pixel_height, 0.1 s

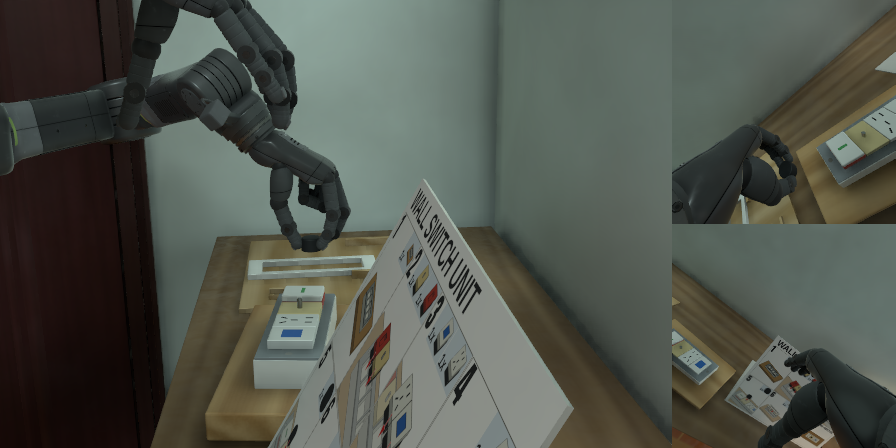R -104 90 682, 0 100 0, 100 0 5, 96, tips 15 -12 123, 21 106 124, 4 106 125, -13 107 122, -28 104 102. L -41 301 1057, 4 100 -3, -100 5 7, 17, tips 15 -31 124, 24 -62 125, 6 -63 125, -10 -42 56, -22 -42 51. Base. Camera 422, -1 26 97, 100 3 0

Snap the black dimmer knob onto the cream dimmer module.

R203110333500500500500 L302247126500500501485t501484495i499506498m500508497r500500500l501501501 B500500500
